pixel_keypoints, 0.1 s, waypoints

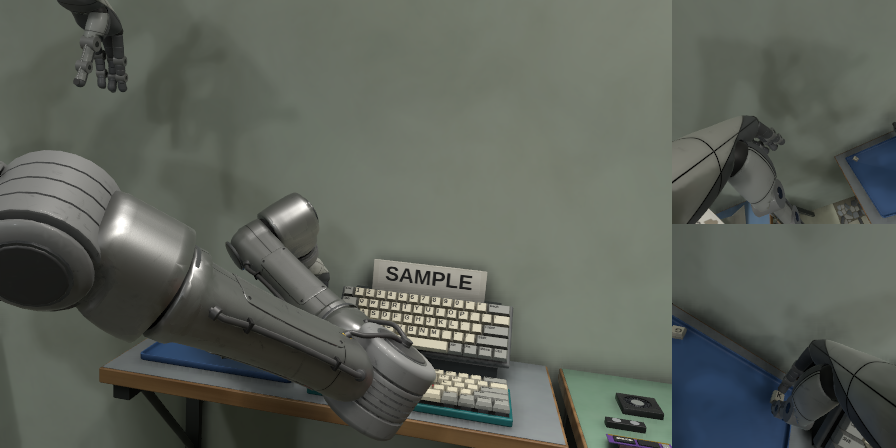R -65 179 1104, -6 98 17, 32 -15 94, 4, tips 16 36 134, 17 64 135, 7 47 76, -11 44 68. L -372 -228 978, -7 98 17, -5 17 -98, 104, tips 9 10 133, 25 -112 135, 6 -113 135, -11 -113 131. Base. Camera 407, 6 -98 -17

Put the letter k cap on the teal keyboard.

R464556396458665399462660397t500503499i500497499m500500500r500500501 L267169500250282500283289500 B500500500
